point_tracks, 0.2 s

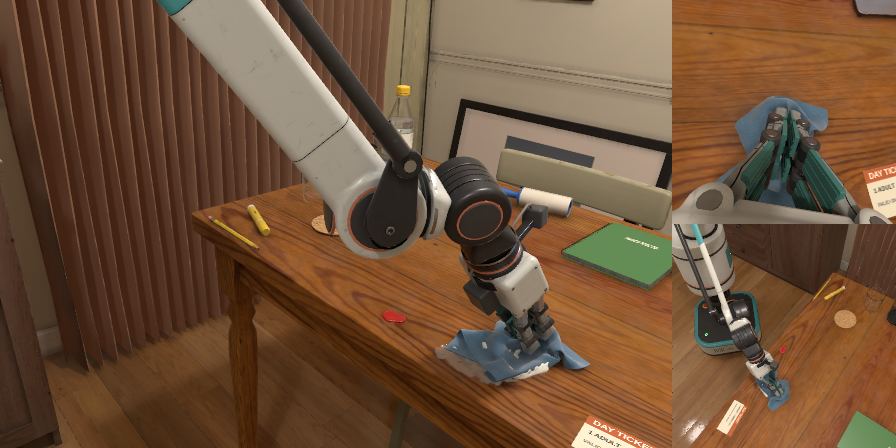R 257 141 716, 48 65 59, 46 38 -80, 2. Camera 1197, 3 -91 -41
0: (503.7, 275.6, 0.646)
1: (524.6, 325.8, 0.725)
2: (537.3, 334.9, 0.707)

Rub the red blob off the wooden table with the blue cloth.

0: (499.8, 278.7, 0.644)
1: (521.7, 329.3, 0.722)
2: (533.1, 337.6, 0.706)
